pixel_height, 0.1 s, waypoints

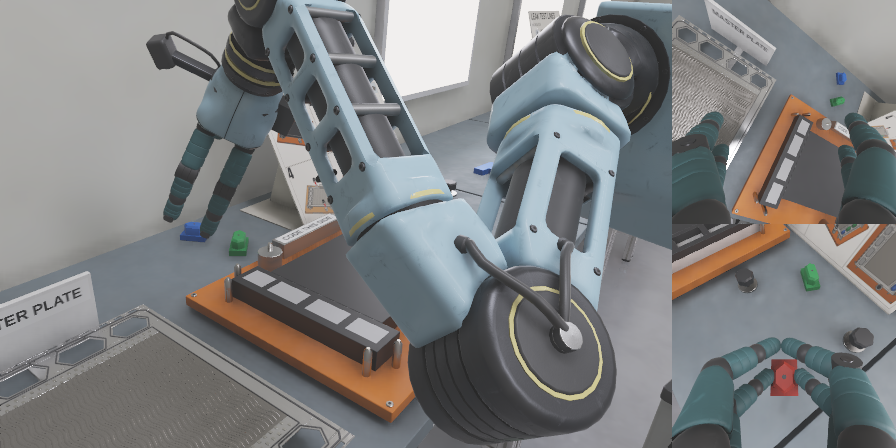R 382 339 1076, -61 77 -17, -28 0 96, 0, tips 19 -11 128, 19 5 127, -19 17 130, -19 -17 130. L -119 182 517, -38 83 40, 17 -36 92, 112, tips 19 66 131, 19 -66 131, -19 -66 131, -19 66 131. Base. Camera 449, 2 41 91, 100 -4 0

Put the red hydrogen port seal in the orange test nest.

R472163130499534501500t500500500i500500499m500488495r500511495 L213173267 B500500500
